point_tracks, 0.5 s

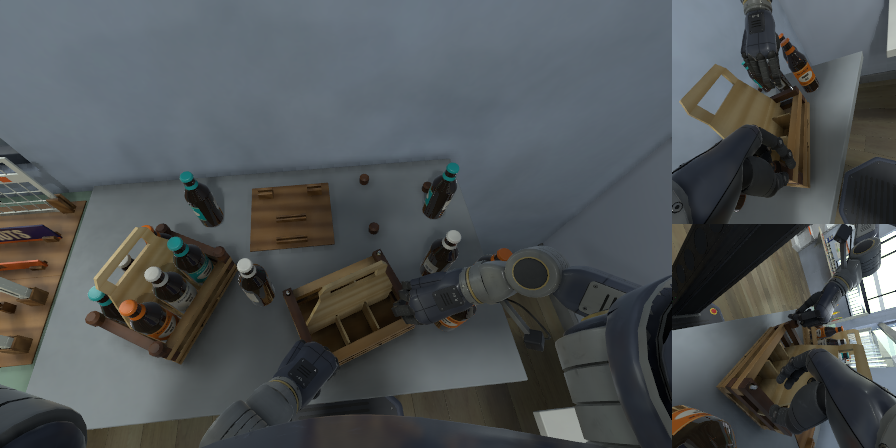R 154 149 636, -15 11 98, -89 42 -18, 30, tips 15 24 125, 24 69 125, 6 69 125, -10 40 66, -22 39 60. L -29 278 602, 2 47 88, -59 72 -37, 0, tips 6 -42 123, 26 -52 123, 7 -43 71, -10 -41 64, -21 -40 58. Base. Head -6 60. Camera 773, 0 -50 -87
0: (443.6, 308.9, 0.518)
1: (425.2, 294.2, 0.640)
2: (403.4, 306.1, 0.631)
3: (0.015, 0.024, 0.125)
4: (0.024, 0.069, 0.125)
5: (0.006, 0.069, 0.125)
6: (-0.010, 0.040, 0.066)
7: (-0.022, 0.039, 0.060)
10: (314.4, 369.6, 0.496)
11: (315.9, 379.6, 0.598)
12: (322.5, 369.9, 0.605)
13: (0.006, -0.042, 0.123)
14: (0.026, -0.052, 0.123)
15: (0.007, -0.043, 0.071)
16: (-0.010, -0.041, 0.064)
17: (-0.021, -0.040, 0.058)
base: (0.000, 0.000, 0.000)
head: (-0.100, 1.050)

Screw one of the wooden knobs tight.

0: (443.4, 308.5, 0.518)
1: (425.1, 293.9, 0.641)
2: (403.3, 305.8, 0.632)
7: (-0.021, 0.039, 0.059)
10: (314.2, 368.7, 0.497)
11: (312.8, 383.2, 0.596)
12: (325.3, 364.9, 0.610)
13: (0.013, -0.023, 0.124)
14: (0.018, -0.070, 0.125)
15: (0.006, -0.044, 0.071)
head: (-0.102, 1.049)
